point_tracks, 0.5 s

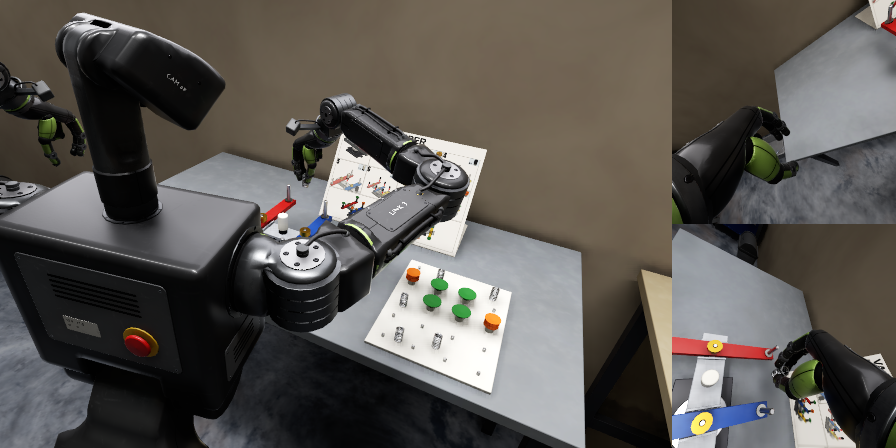R -77 -118 1052, -6 85 53, -57 -46 68, 9, tips 16 36 124, 24 59 125, 6 61 125, -10 43 56, -22 42 51. L -591 -152 917, -6 85 53, -25 50 -83, 42, tips 15 -19 124, 23 -76 125, 6 -76 125, -10 -40 66, -21 -39 59. Base. Camera 660, 6 -85 -53
0: (305.4, 129.9, 0.988)
1: (307.3, 178.2, 1.042)
2: (301.3, 173.8, 1.062)
3: (0.016, 0.036, 0.124)
4: (0.024, 0.059, 0.125)
5: (0.006, 0.061, 0.125)
6: (-0.010, 0.043, 0.056)
7: (-0.022, 0.042, 0.051)
10: (49.0, 99.0, 0.854)
11: (53.9, 159.2, 0.891)
12: (76.1, 148.8, 0.943)
13: (0.015, -0.019, 0.124)
14: (0.023, -0.076, 0.125)
15: (0.006, -0.076, 0.125)
16: (-0.010, -0.040, 0.066)
17: (-0.021, -0.039, 0.059)
base: (0.000, 0.000, 0.000)

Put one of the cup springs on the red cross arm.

0: (287.9, 121.2, 1.035)
1: (290.1, 167.0, 1.093)
2: (285.6, 164.3, 1.105)
3: (0.016, 0.044, 0.121)
4: (0.023, 0.055, 0.124)
5: (0.006, 0.056, 0.123)
7: (-0.021, 0.041, 0.052)
10: (48.6, 98.7, 0.853)
11: (53.5, 159.0, 0.891)
12: (75.9, 148.6, 0.943)
17: (-0.022, -0.039, 0.059)
